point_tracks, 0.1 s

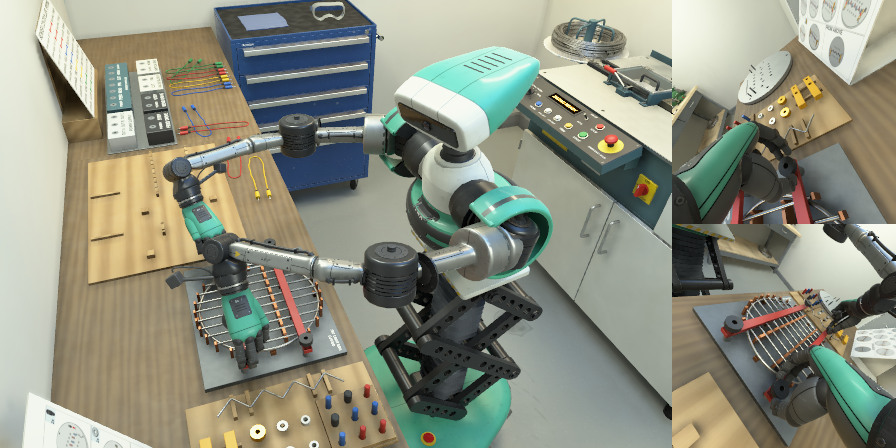R -292 72 1344, -2 79 62, 65 48 -59, 27, tips 15 26 124, 24 68 125, 6 69 126, -10 40 66, -21 39 60. L -189 261 1107, -2 78 63, -45 -57 69, 27, tips 15 -26 124, 24 -68 125, 6 -69 125, -10 -41 66, -21 -39 59. Base. Camera 965, 1 -78 -63
0: (209.1, 213.2, 1.270)
1: (210.1, 247.6, 1.358)
2: (220.3, 257.4, 1.330)
3: (0.015, 0.026, 0.124)
4: (0.024, 0.068, 0.125)
5: (0.006, 0.069, 0.126)
6: (-0.010, 0.040, 0.066)
7: (-0.021, 0.039, 0.060)
10: (235.3, 312.7, 1.032)
11: (237.0, 344.7, 1.123)
12: (244.9, 361.9, 1.091)
13: (0.015, -0.026, 0.124)
14: (0.024, -0.068, 0.125)
15: (0.006, -0.069, 0.125)
16: (-0.010, -0.041, 0.066)
17: (-0.021, -0.039, 0.059)
base: (0.000, 0.000, 0.000)

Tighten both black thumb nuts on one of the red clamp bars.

0: (209.3, 213.2, 1.269)
1: (212.4, 249.4, 1.352)
2: (218.4, 255.2, 1.336)
3: (0.016, 0.043, 0.120)
4: (0.023, 0.059, 0.123)
5: (0.006, 0.060, 0.123)
6: (-0.010, 0.040, 0.063)
7: (-0.021, 0.039, 0.057)
10: (235.8, 312.4, 1.031)
11: (239.1, 347.9, 1.116)
12: (243.8, 358.2, 1.097)
13: (0.016, -0.037, 0.121)
14: (0.023, -0.065, 0.124)
15: (0.006, -0.065, 0.123)
16: (-0.010, -0.041, 0.063)
17: (-0.020, -0.039, 0.056)
